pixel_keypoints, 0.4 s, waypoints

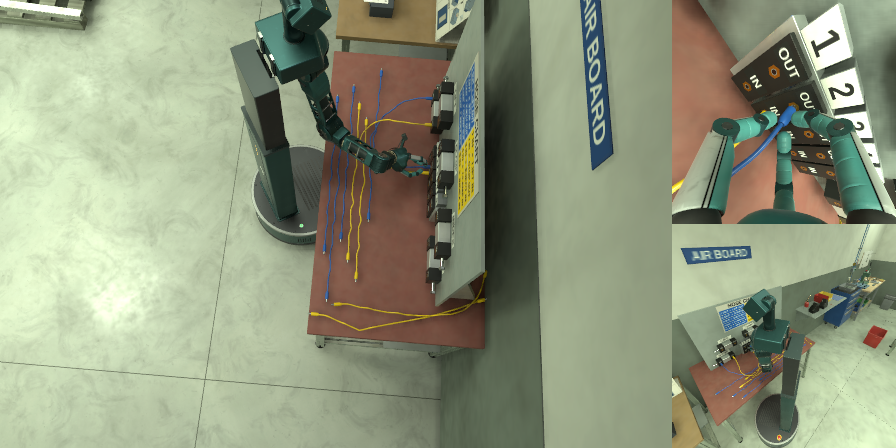R 350 -239 2196, 86 19 47, 22 70 -68, 21, tips 0 -19 153, 17 10 152, -16 9 153. Base. Camera 2122, 3 -30 -95

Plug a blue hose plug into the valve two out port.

R559401501581410499583416503t500503500i498499500m503499500
